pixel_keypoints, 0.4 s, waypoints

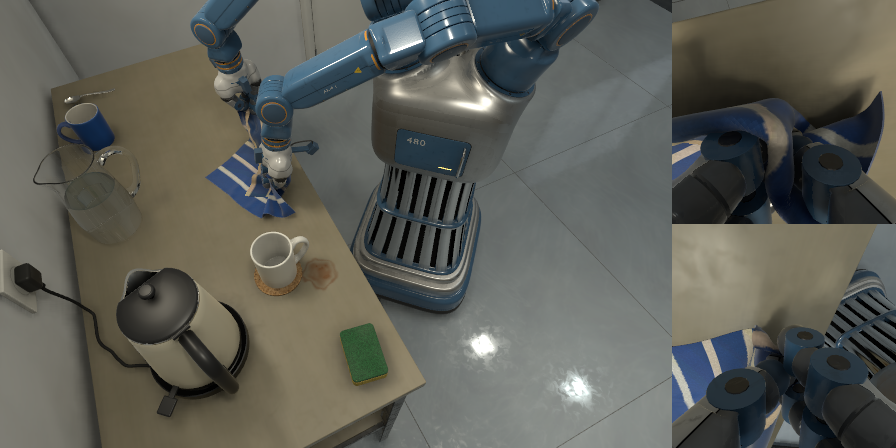R -218 -291 1029, 12 50 86, 75 -61 25, 0, tips 0 -3 115, 21 5 118, -21 5 118. L -134 -98 953, -11 59 80, 30 78 -54, 0, tips 0 3 115, 20 -5 118, -21 -2 117. Camera 1584, -4 -56 -83

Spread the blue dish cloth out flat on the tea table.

R415274546429331544435324543t500511492i495490495m505491495 L446376518450438518449428518t500489491i495511494m505507496
